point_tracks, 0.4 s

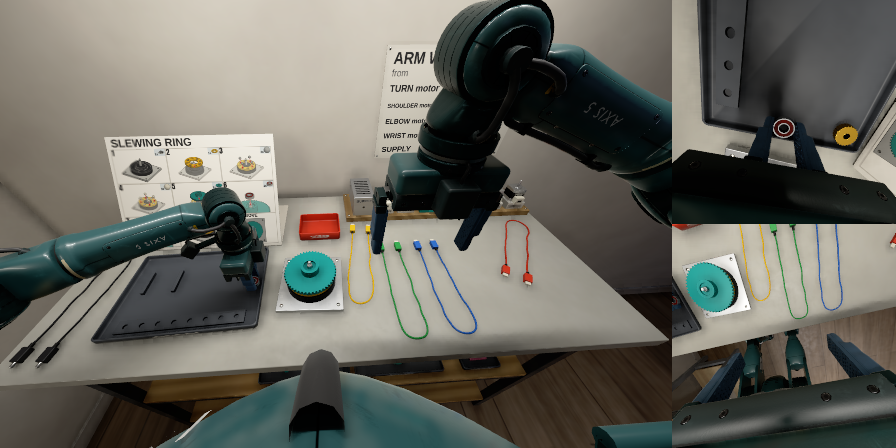R 116 24 315, 0 75 66, 100 -4 4, 110. L -197 131 538, 0 75 66, -10 -66 75, 27. Base. Camera 482, 0 -75 -66
0: (447.3, 159.5, 0.236)
1: (372.3, 242.7, 0.313)
2: (465.0, 238.9, 0.318)
10: (237.2, 243.2, 0.458)
11: (253.1, 270.5, 0.555)
12: (249.6, 287.3, 0.520)
base: (0.000, 0.000, 0.000)

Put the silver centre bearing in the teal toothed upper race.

10: (241.3, 222.2, 0.421)
11: (257.3, 257.2, 0.514)
12: (254.6, 270.1, 0.487)
